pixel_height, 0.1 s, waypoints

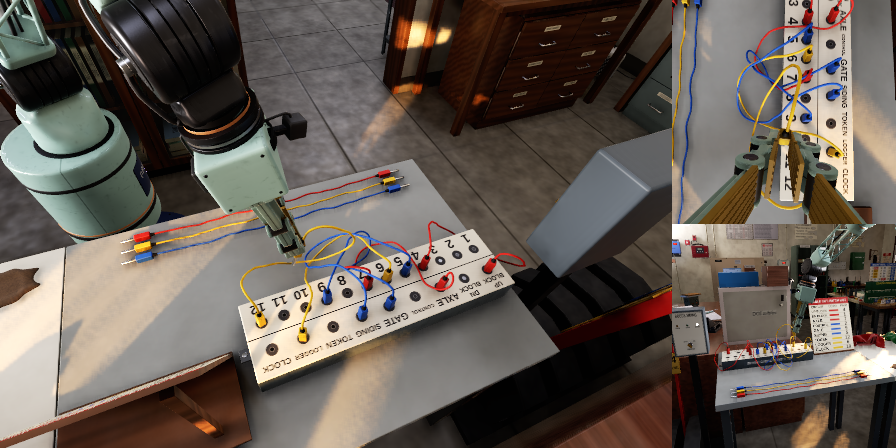R -53 485 343, 24 97 5, 27 -2 -96, 13. Base. Camera 700, 4 79 62, 100 -5 0

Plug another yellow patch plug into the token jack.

R317272215507502480487 B500500500
